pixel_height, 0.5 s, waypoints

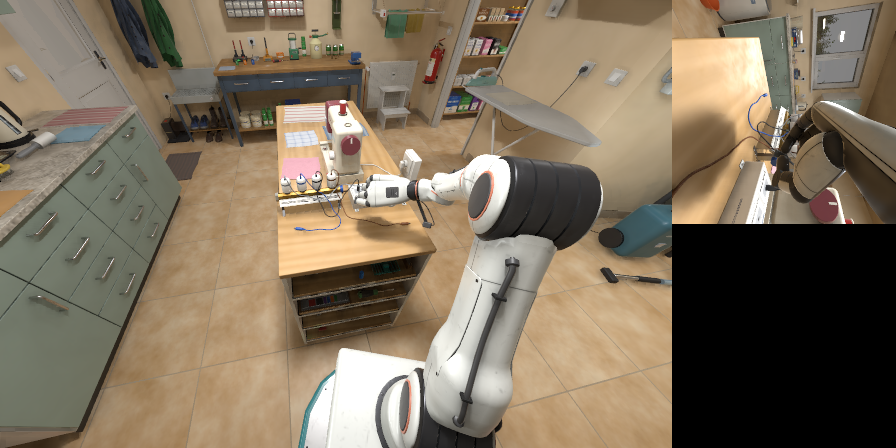R 116 574 660, -31 64 71, -95 -18 -26, 0, tips 24 51 155, 26 79 157, 10 64 92, -14 60 82, -31 58 75. Camera 686, 0 74 68, 100 0 0

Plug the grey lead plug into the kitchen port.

R376187112533487502501t501503499i501497498m500499501r500500500l501500500
